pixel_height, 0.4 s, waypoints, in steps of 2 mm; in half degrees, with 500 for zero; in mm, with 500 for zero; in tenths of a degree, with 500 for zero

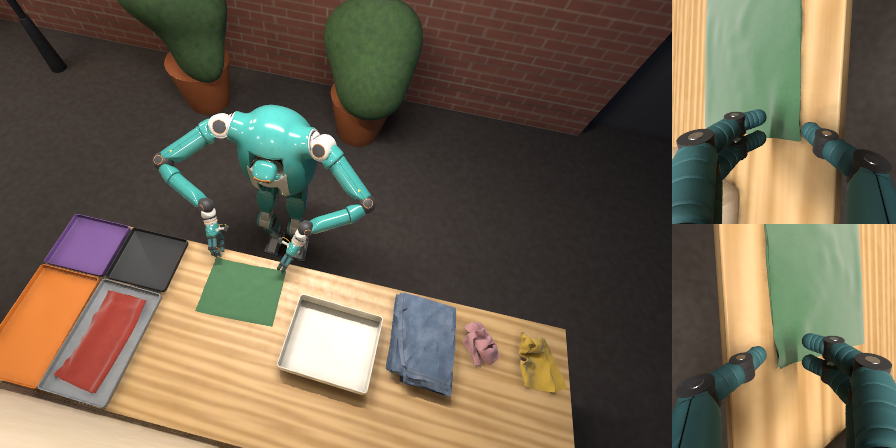R -470 1636 737, 20 74 -64, -18 -61 -77, 34, tips 0 -26 145, 12 25 146, -12 25 147. L -166 1639 668, -46 74 -49, 18 62 77, 33, tips 0 26 146, 12 -25 146, -12 -25 147. Base. Camera 2483, 5 87 48, 100 -5 0

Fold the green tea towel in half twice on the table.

R218255429501500500488t500506500i500494500m500493500 L279266427502500499489t500494500i500505500m500506500 B500500500
